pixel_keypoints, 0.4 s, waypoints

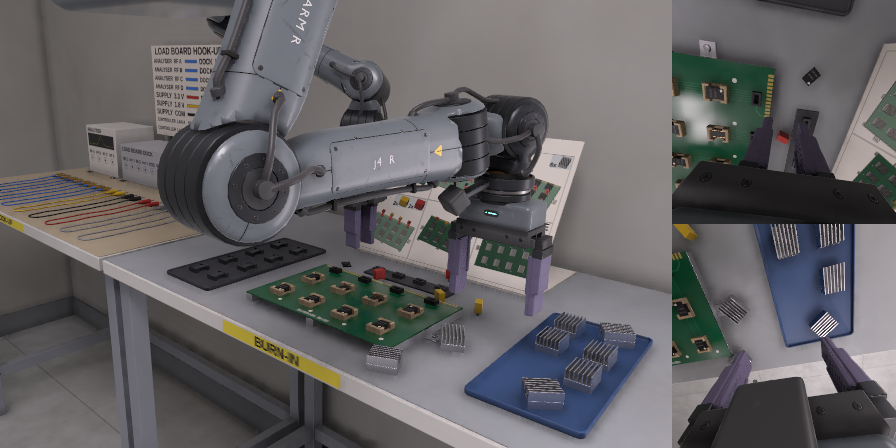R 200 86 753, -1 96 26, 74 19 -65, 94. L 46 28 1133, -1 96 26, 70 -18 69, 30. Base. Camera 403, 1 -96 -26

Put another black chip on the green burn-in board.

R664462500 L514425548525512539501515555
